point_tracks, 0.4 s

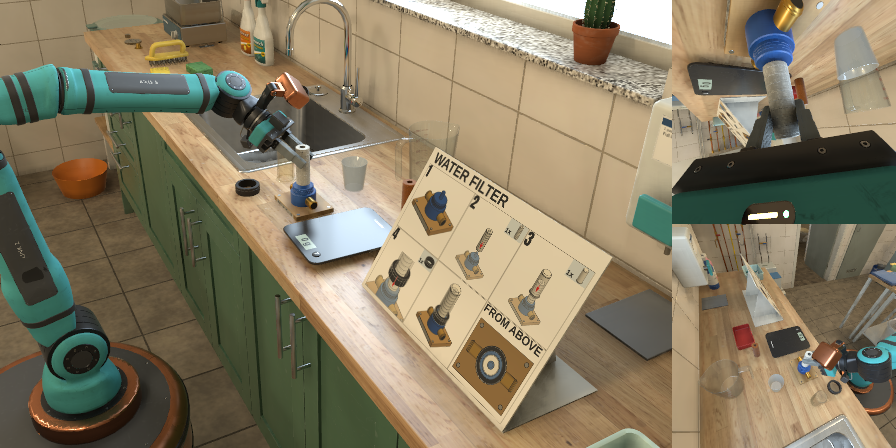R -73 -147 1553, 76 65 1, 38 -46 80, 31. Base. Camera 771, 0 -87 -50
0: (262.7, 123.3, 1.551)
1: (298.1, 162.3, 1.532)
2: (307.5, 153.7, 1.573)
base: (0.000, 0.000, 0.000)

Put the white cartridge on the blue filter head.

0: (262.4, 128.0, 1.556)
1: (300.6, 164.4, 1.549)
2: (304.3, 160.9, 1.565)
